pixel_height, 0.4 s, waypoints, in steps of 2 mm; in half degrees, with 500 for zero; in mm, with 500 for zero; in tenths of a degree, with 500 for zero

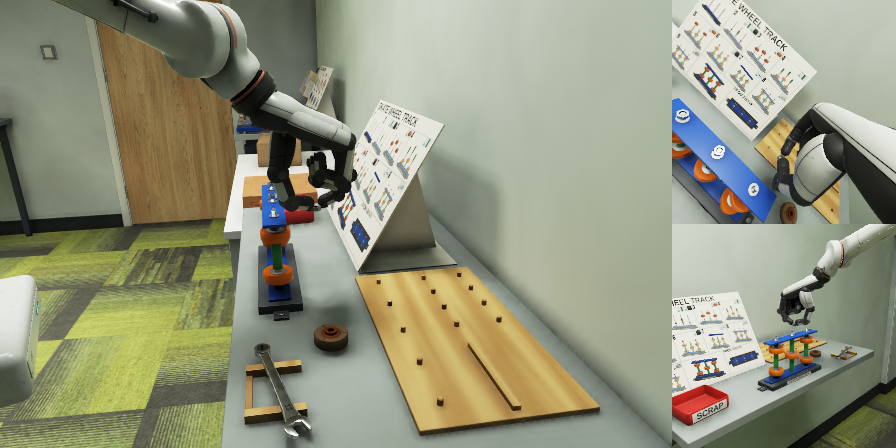R -31 238 700, 6 100 2, 93 -6 37, 0, tips 24 51 154, 26 78 157, 9 63 91, -15 60 82, -31 59 74. Base. Camera 1192, -1 35 94, 100 2 0

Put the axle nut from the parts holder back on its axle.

R276197488499511502501t501503499i500496498m500500500r500500500l501500500 B500500500
